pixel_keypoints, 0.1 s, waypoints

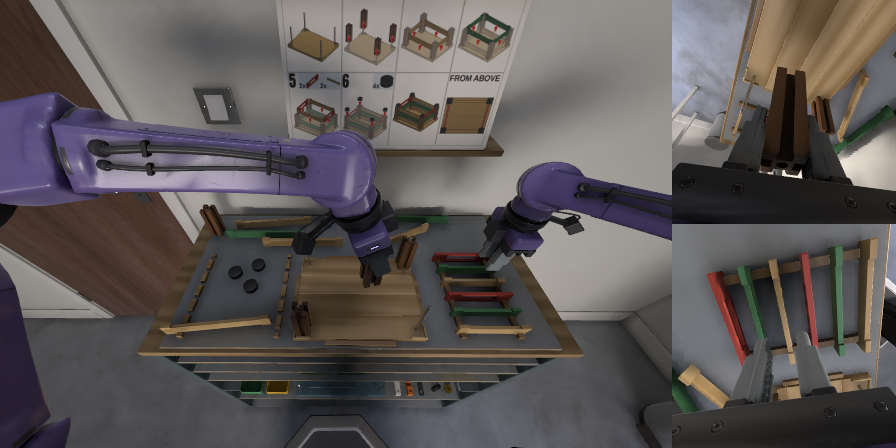R 354 81 558, 0 69 72, -1 72 -69, 26. L 73 60 428, 33 59 74, -22 -71 67, 36. Base. Camera 592, 0 -69 -72

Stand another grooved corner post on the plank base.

R680497501648539501656564501 L578507464581555458591588469 B500500500
